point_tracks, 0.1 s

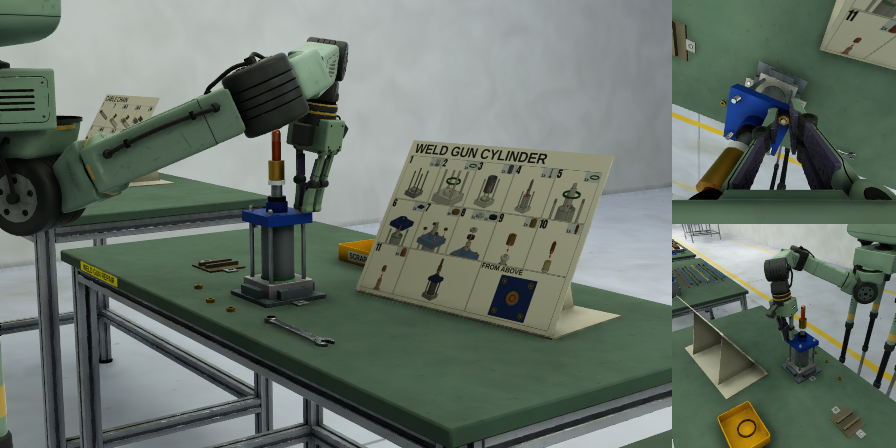R -52 -40 1670, -14 97 19, 82 22 -53, 13. Base. Camera 408, 0 -99 -17
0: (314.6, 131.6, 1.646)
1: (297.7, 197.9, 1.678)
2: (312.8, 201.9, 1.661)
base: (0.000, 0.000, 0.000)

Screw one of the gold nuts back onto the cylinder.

0: (315.9, 131.7, 1.645)
1: (303.0, 198.2, 1.681)
2: (309.7, 201.9, 1.654)
